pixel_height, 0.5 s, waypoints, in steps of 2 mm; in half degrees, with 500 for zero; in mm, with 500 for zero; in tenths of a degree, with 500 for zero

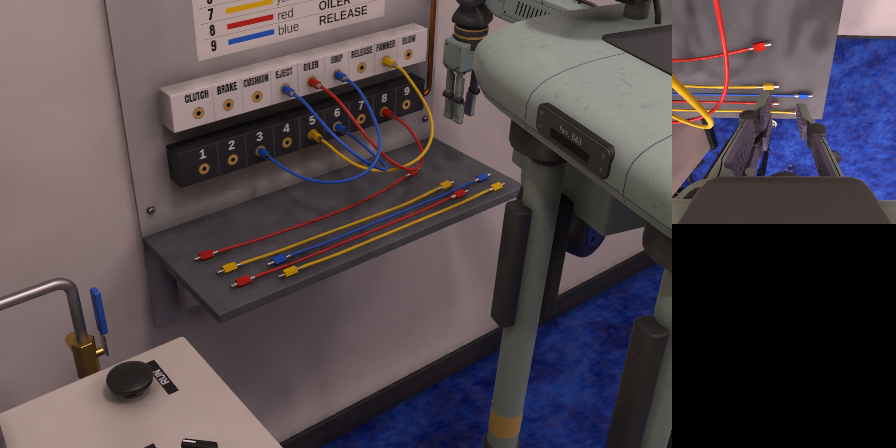R 243 671 1504, -3 100 3, 80 0 60, 30. Base. Camera 1637, 0 53 85, 100 1 0

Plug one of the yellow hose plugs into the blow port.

R453158427501529501500
